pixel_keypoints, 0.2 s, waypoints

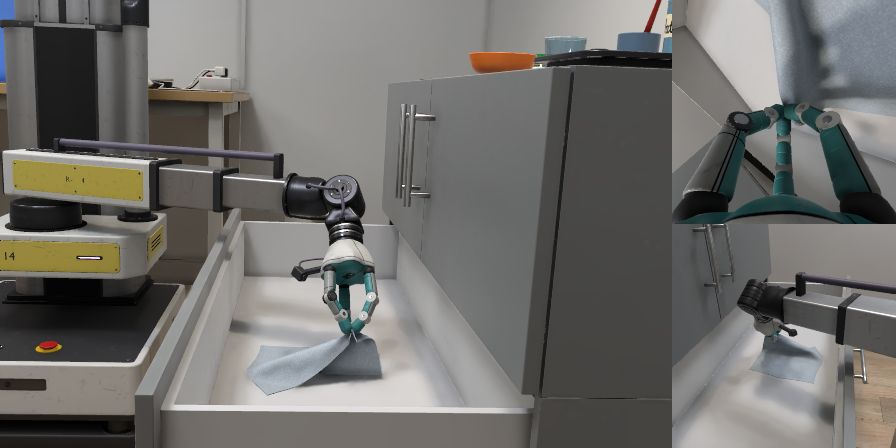R 23 165 1108, 3 85 -53, 78 31 55, 0, tips 0 -7 147, 7 4 146, -7 4 146. Camera 765, 4 -98 -19

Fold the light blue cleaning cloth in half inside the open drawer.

R511549508503638499526648513t500524484i471484476m529483476
